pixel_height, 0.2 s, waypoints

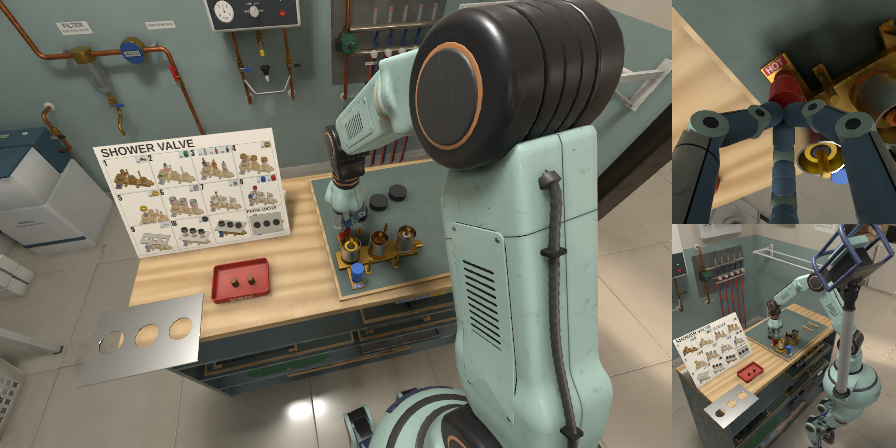R 22 571 453, 0 100 -1, 62 -1 -78, 2, tips 0 -9 145, 7 4 144, -8 4 144. Base. Head -17 52. Camera 669, 0 78 62, 100 0 0

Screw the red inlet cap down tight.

R343222100500403501507t500497502i504502502m497502502 B500500500 E500501
